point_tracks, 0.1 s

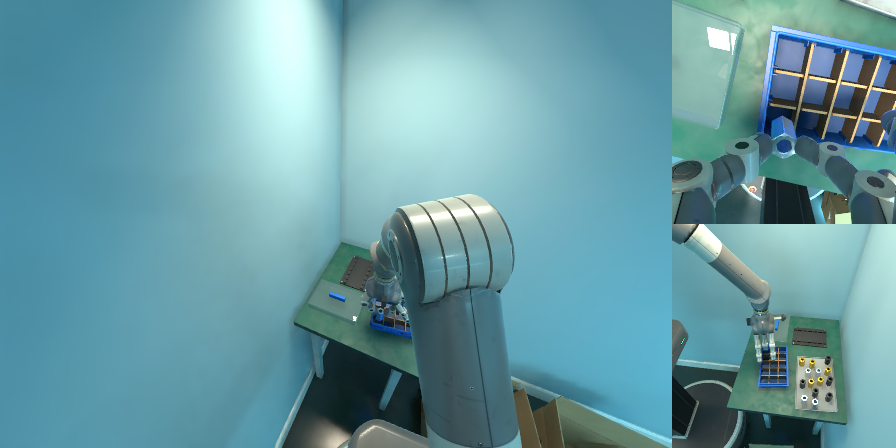R 160 307 800, 5 79 61, 99 4 -15, 18, tips 0 -22 176, 30 95 176, 0 20 178, -30 102 174. Base. Camera 1637, 0 -79 -61
0: (382.2, 288.2, 0.727)
1: (374.3, 308.4, 0.802)
2: (385.2, 309.4, 0.797)
3: (0.000, -0.022, 0.176)
4: (0.030, 0.095, 0.176)
5: (0.000, 0.020, 0.178)
6: (-0.030, 0.102, 0.174)
base: (0.000, 0.000, 0.000)

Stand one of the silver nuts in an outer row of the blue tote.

0: (380.9, 291.8, 0.741)
1: (375.4, 311.5, 0.815)
2: (381.9, 312.2, 0.812)
3: (0.000, -0.010, 0.171)
4: (0.030, 0.096, 0.176)
5: (0.000, -0.001, 0.170)
6: (-0.030, 0.108, 0.170)
